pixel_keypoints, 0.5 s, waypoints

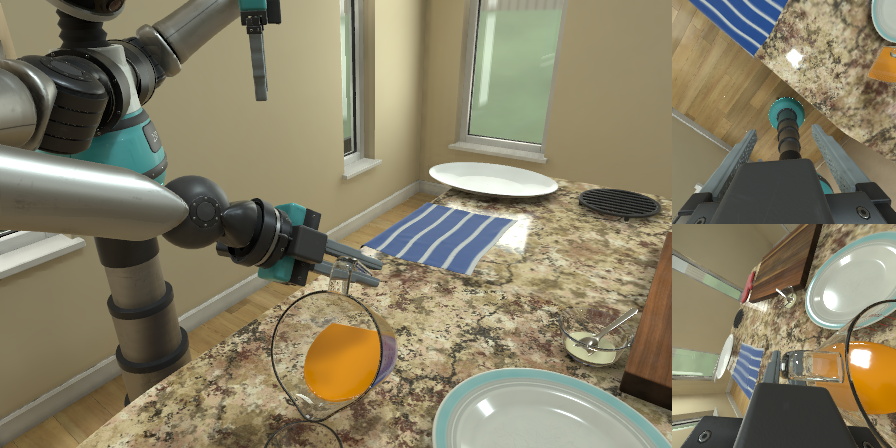R 41 58 574, 77 30 56, -21 95 -23, 10. L -123 -224 784, 3 91 42, 12 41 -90, 80. Camera 488, -3 -91 -42

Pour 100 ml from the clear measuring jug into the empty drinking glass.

R442533463530551466528575473 L418179500
